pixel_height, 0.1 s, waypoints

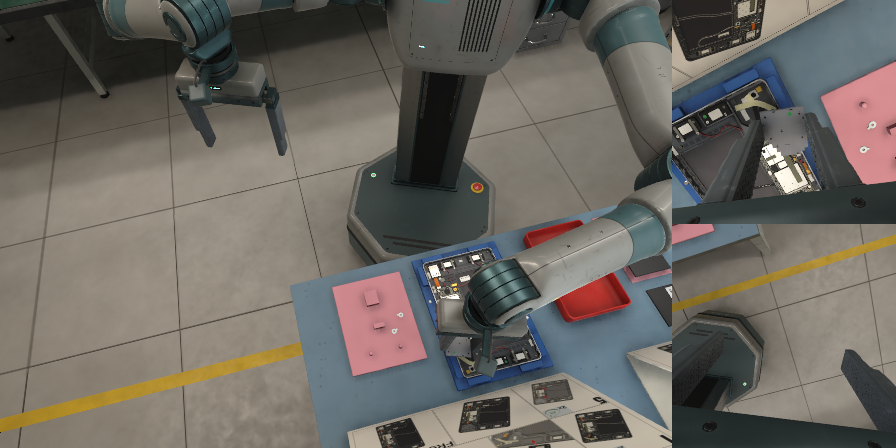R -206 602 528, 0 100 0, -98 0 20, 128. L 172 820 212, -5 100 -1, -100 -4 8, 45. Base. Camera 882, -6 86 50, 100 7 0

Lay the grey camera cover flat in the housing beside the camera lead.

R244141279500500500500 L476357043501465501497 B500500500
